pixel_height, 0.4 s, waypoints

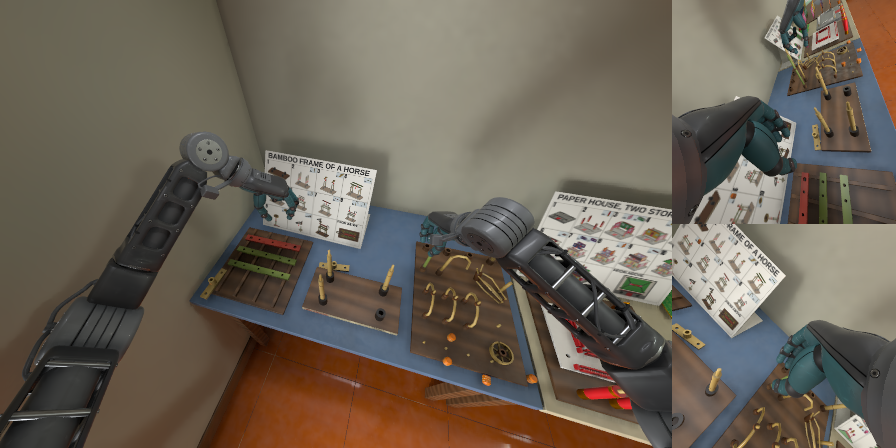R 237 468 327, 0 100 -1, 1 1 100, 27, tips 15 26 124, 24 68 126, 6 67 125, -10 40 66. L -150 435 399, 0 100 -1, -96 0 -26, 36, tips 15 -21 124, 24 -72 125, 6 -72 125, -10 -40 66. Base. Camera 715, 0 76 65, 100 0 0

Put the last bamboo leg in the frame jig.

R480233238500500500501t500500500i500501499m500500500r500500500 L278214281500500500499t500499500i500500500m500501500r500500500
